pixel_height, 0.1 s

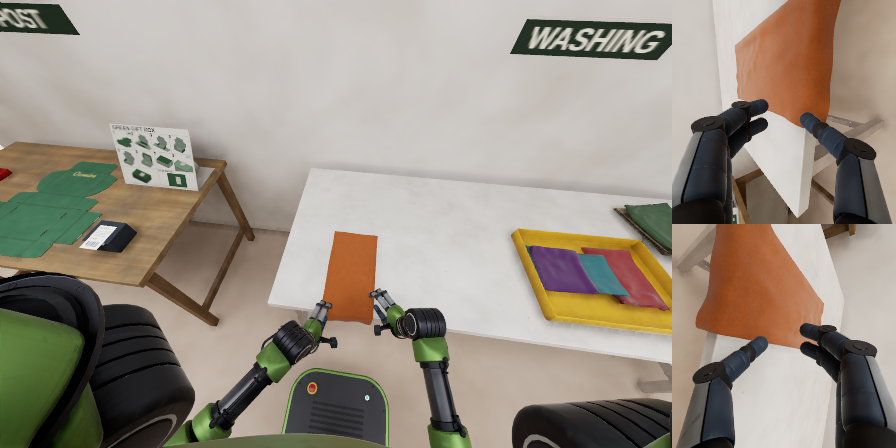R 135 778 274, -42 57 71, -19 -82 55, 35, tips 0 -27 146, 12 26 147, -12 25 147. L -36 798 243, 35 58 74, -13 81 -57, 35, tips 0 27 145, 12 -25 147, -12 -25 147. Base. Head 8 52. Camera 861, 0 79 62, 100 0 0

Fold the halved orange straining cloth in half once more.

R374310077502508506503t500498500i500502500m500501500 L323314060501503495503t500502500i500499500m500499500 B500500500
